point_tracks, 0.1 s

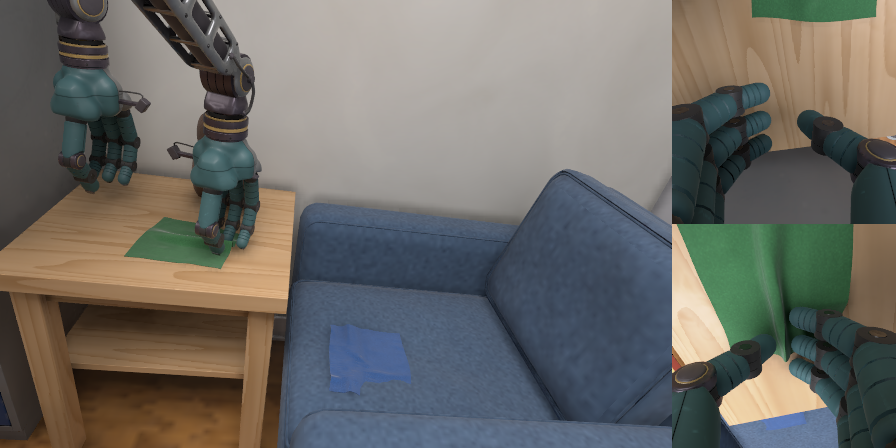R -248 30 917, -15 87 47, 22 -44 87, 18, tips 0 -25 231, 37 19 234, 0 22 234, -37 19 235. L -521 -107 921, -15 87 47, -11 46 -88, 32, tips 0 32 232, 37 -29 234, 0 -29 234, -37 -29 234. Camera 1128, 15 -87 -47
0: (223.3, 187.1, 0.860)
1: (218.0, 240.9, 0.900)
2: (225.9, 232.7, 0.934)
3: (0.000, -0.025, 0.231)
4: (0.037, 0.019, 0.234)
5: (0.000, 0.022, 0.234)
6: (-0.037, 0.019, 0.235)
10: (92.0, 120.8, 0.864)
11: (91.4, 178.7, 0.898)
12: (105.7, 170.3, 0.943)
13: (0.000, 0.032, 0.232)
14: (0.037, -0.029, 0.234)
15: (0.000, -0.029, 0.234)
16: (-0.037, -0.029, 0.234)

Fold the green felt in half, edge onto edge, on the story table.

0: (223.0, 188.4, 0.860)
1: (218.4, 241.4, 0.904)
2: (225.0, 234.5, 0.932)
3: (0.000, -0.022, 0.232)
4: (0.037, 0.014, 0.234)
5: (0.000, 0.018, 0.234)
6: (-0.037, 0.014, 0.235)
10: (91.9, 120.7, 0.864)
11: (91.4, 178.7, 0.897)
12: (105.7, 170.2, 0.943)
16: (-0.037, -0.028, 0.234)
